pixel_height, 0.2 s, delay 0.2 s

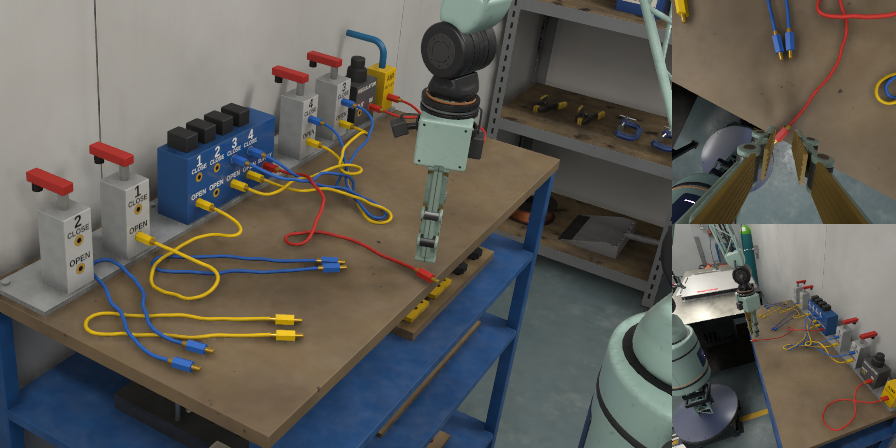R 218 755 1325, 0 100 0, 19 0 98, 28. Base. Camera 823, 4 48 87, 100 -9 0

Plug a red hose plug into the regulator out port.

R426244065500423500500 B500500500
